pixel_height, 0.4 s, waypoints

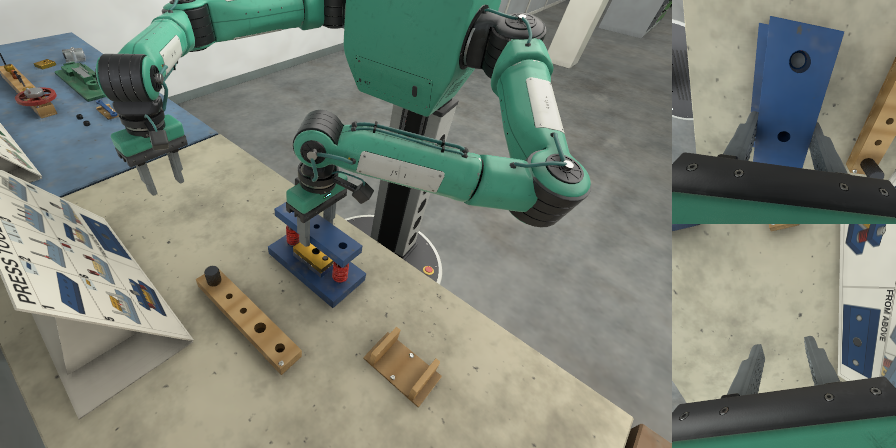R -314 469 581, 0 100 0, -69 0 -72, 46. L -10 520 510, 0 100 0, -69 0 -72, 54. Camera 631, 4 70 72, 100 -6 0

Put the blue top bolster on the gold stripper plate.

R164181162500500500500 L316233104500500500490
